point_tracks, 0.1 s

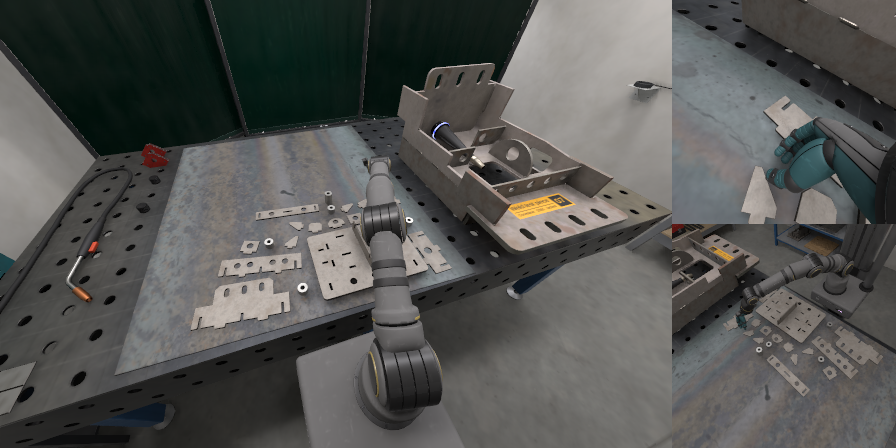R 149 -109 922, -43 45 79, 88 4 46, 18, tips 13 24 104, 18 55 105, 4 54 105. Base. Camera 628, 0 -69 -73
0: (389.5, 179.1, 0.827)
1: (367.6, 196.1, 0.913)
2: (375.0, 197.0, 0.930)
3: (0.013, 0.024, 0.104)
4: (0.018, 0.055, 0.105)
5: (0.004, 0.054, 0.105)
base: (0.000, 0.000, 0.000)

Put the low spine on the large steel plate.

0: (391.3, 171.9, 0.781)
1: (369.5, 190.7, 0.871)
2: (377.9, 191.1, 0.888)
3: (0.013, 0.023, 0.104)
5: (0.004, 0.055, 0.105)
